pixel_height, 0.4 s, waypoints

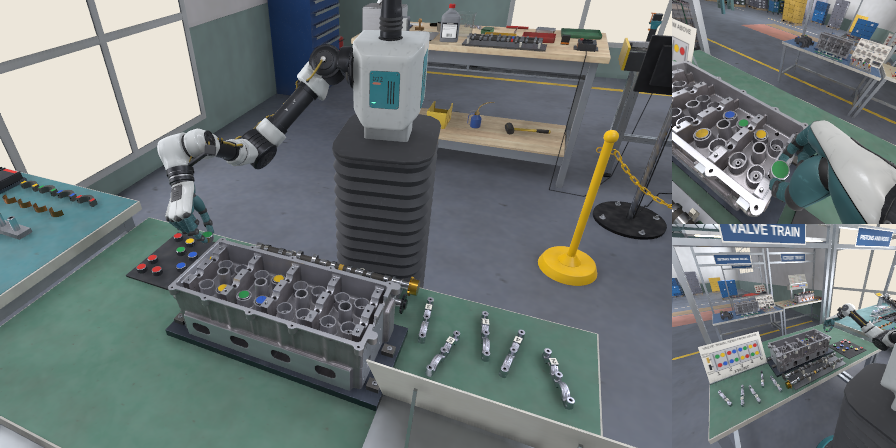R -337 654 915, 40 91 -8, -20 0 -98, 13, tips 15 27 124, 16 64 125, 7 45 63, -10 43 56, -22 41 51. Base. Camera 853, -1 57 82, 100 3 0

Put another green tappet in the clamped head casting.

R233247180500474500487t502520494i503481494m500500500r500500500l501499501 B500500500
